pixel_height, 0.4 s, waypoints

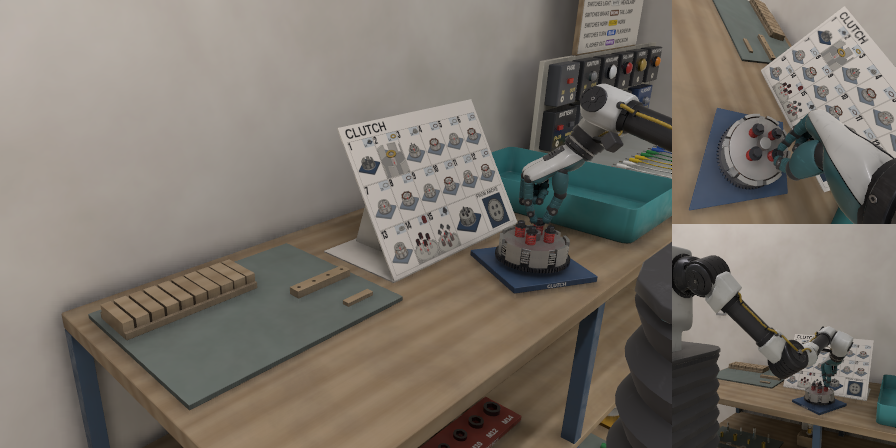R 384 413 1065, 0 100 0, -98 0 19, 1, tips 14 34 125, 16 57 126, 6 43 73, -10 40 65, -21 39 59. Base. Camera 512, 0 37 93, 100 1 0

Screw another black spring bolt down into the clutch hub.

R539215099500590500499t503516494i503485494m500500496r500500496l500500496 B500499500
